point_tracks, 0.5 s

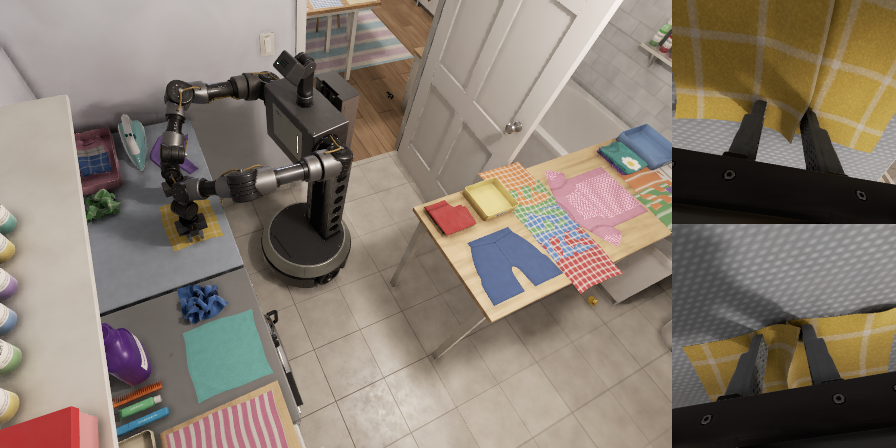R -673 -105 1671, -10 56 82, 88 -33 33, 35. L -578 56 1574, -10 56 83, 88 -33 33, 35. Base. Camera 2238, 9 -56 -83
0: (175.0, 181.5, 1.572)
1: (175.5, 201.2, 1.662)
2: (188.2, 197.3, 1.680)
10: (188.9, 220.2, 1.474)
11: (202.0, 234.2, 1.583)
12: (188.6, 238.8, 1.564)
base: (0.000, 0.000, 0.000)

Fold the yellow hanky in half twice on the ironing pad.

0: (175.0, 181.9, 1.574)
1: (176.4, 201.2, 1.665)
2: (187.3, 197.9, 1.680)
10: (188.8, 220.6, 1.476)
11: (200.9, 235.0, 1.583)
12: (189.5, 238.9, 1.567)
